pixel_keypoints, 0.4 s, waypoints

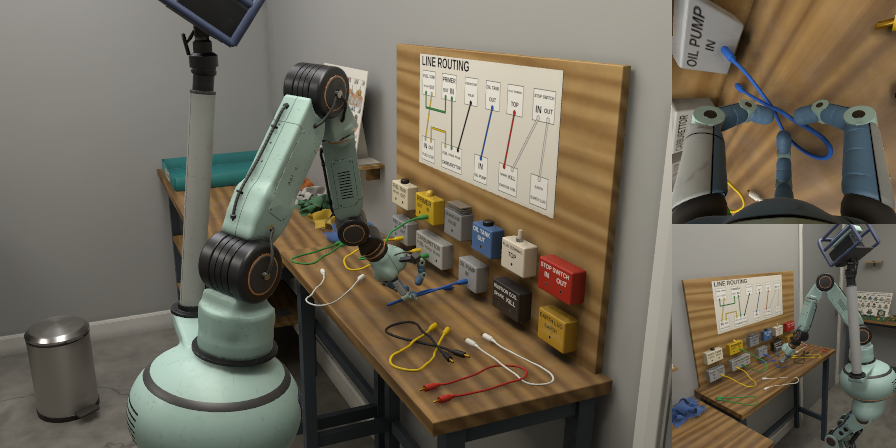R 190 162 1733, 61 63 47, -68 73 -10, 25, tips 0 -21 132, 18 10 132, -18 10 132. Base. Camera 714, -2 -96 -29

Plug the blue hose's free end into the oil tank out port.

R549563504585595504570619503t500499500i500500500m500500500
